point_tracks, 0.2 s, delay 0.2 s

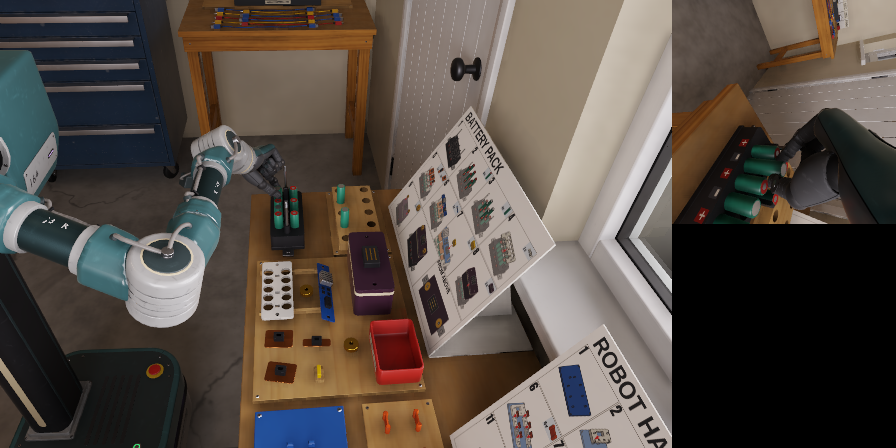R -131 -77 1120, 54 60 59, -9 -65 75, 5, tips 15 32 124, 16 59 126, 7 45 63, -10 42 56, -22 42 51. Camera 758, 2 -76 -65
0: (239.6, 150.1, 1.050)
1: (275.3, 191.2, 1.111)
2: (275.2, 184.4, 1.130)
3: (0.015, 0.032, 0.124)
4: (0.016, 0.059, 0.126)
5: (0.007, 0.045, 0.063)
6: (-0.010, 0.042, 0.056)
7: (-0.022, 0.042, 0.051)

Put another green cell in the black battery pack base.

0: (239.7, 149.9, 1.049)
1: (275.4, 191.1, 1.111)
2: (275.3, 184.2, 1.130)
3: (0.015, 0.031, 0.124)
4: (0.016, 0.060, 0.126)
7: (-0.021, 0.041, 0.051)
